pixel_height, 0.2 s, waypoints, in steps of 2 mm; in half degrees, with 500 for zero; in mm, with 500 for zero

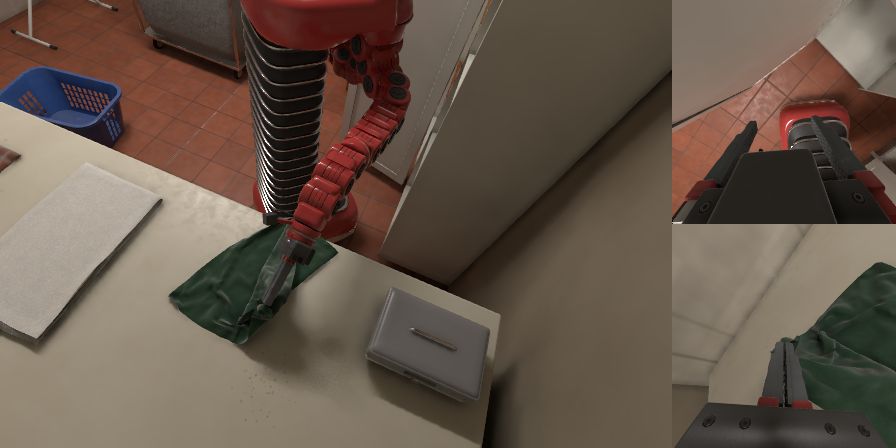R -55 727 259, -41 50 -76, -32 71 63, 2. L 335 1053 1437, 0 100 0, 38 0 -92, 80. Camera 1750, 10 84 53, 99 -12 0

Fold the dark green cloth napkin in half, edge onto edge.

R255292518487516483501 L379086348
